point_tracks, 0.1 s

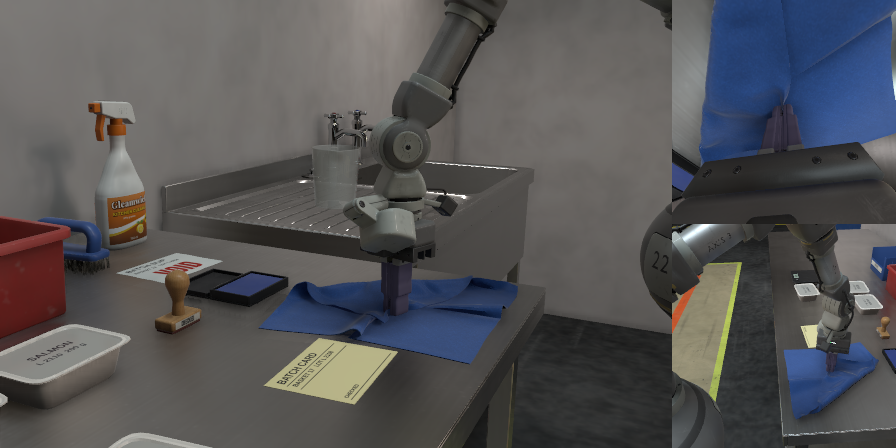R 84 112 977, 0 98 21, 71 15 -69, 2. Camera 340, 1 -97 -22
0: (396.8, 219.2, 0.951)
1: (388.8, 301.6, 0.984)
2: (401.0, 305.2, 0.969)

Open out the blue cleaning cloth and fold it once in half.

0: (396.2, 216.8, 0.953)
1: (388.4, 299.0, 0.987)
2: (399.8, 302.6, 0.972)
